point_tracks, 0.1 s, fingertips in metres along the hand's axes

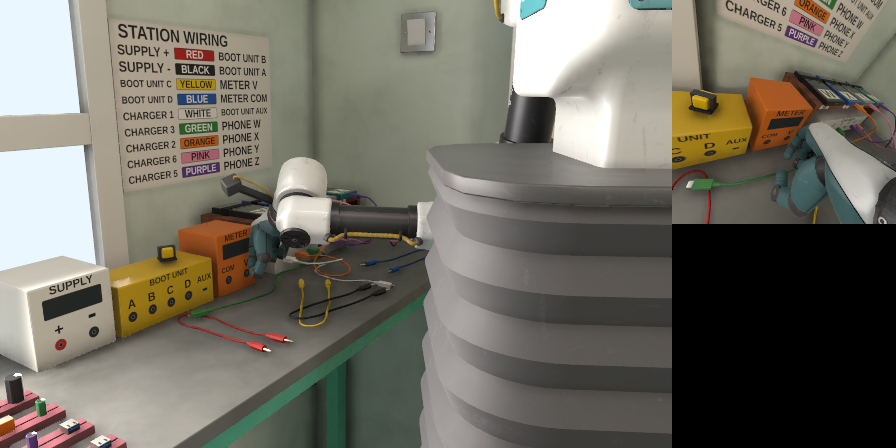R -146 88 983, -29 92 25, -23 -32 92, 8, tips 18 31 106, 18 63 108, 6 43 74, -10 41 65, -21 39 59. Base. Camera 361, 0 -97 -23
0: (269.5, 209.3, 0.954)
1: (252.4, 276.1, 0.971)
2: (250.9, 269.8, 0.996)
3 thumb: (0.018, 0.031, 0.106)
4 index: (0.018, 0.063, 0.108)
5 middle: (0.006, 0.043, 0.074)
6 ring: (-0.010, 0.041, 0.065)
7 little: (-0.021, 0.039, 0.059)
base: (0.000, 0.000, 0.000)

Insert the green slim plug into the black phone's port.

0: (269.4, 214.0, 0.964)
1: (253.6, 281.3, 0.975)
2: (248.6, 275.2, 0.998)
4 index: (0.018, 0.064, 0.108)
5 middle: (0.006, 0.044, 0.074)
